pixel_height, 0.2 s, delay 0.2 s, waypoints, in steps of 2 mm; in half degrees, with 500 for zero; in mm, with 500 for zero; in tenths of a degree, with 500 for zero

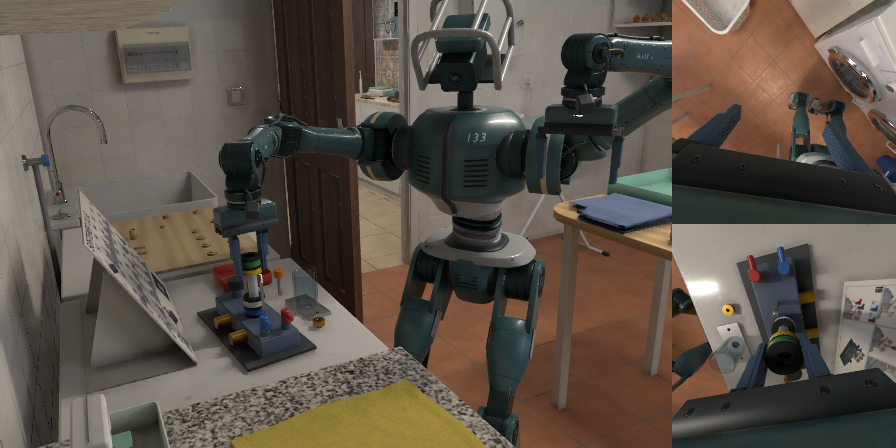R -185 412 1053, 0 100 0, -85 0 -52, 41. L 417 254 1023, 0 100 0, -85 0 53, 110. Base. Camera 1411, -1 30 95, 100 5 0

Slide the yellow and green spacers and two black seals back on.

R249267497501500500489 L575173579 B500500500
